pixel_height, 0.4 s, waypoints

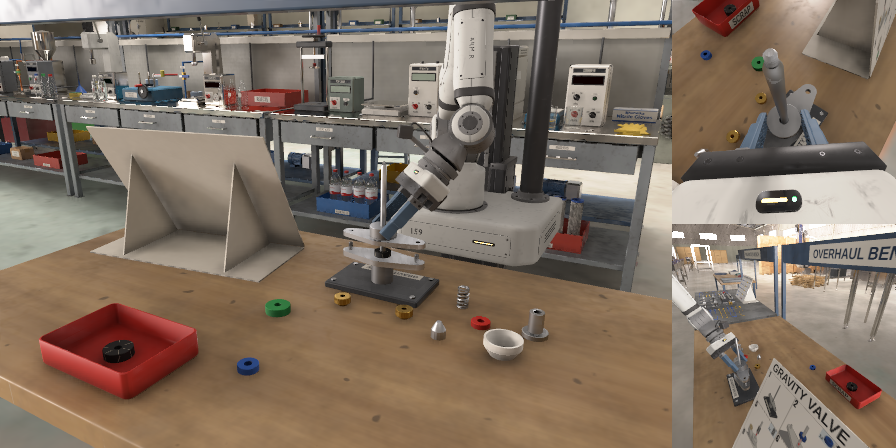R 81 305 909, -67 73 -11, -17 0 99, 47. Base. Camera 420, 0 31 95, 100 1 0

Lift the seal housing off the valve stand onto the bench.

R384222122500500500492 B500500500
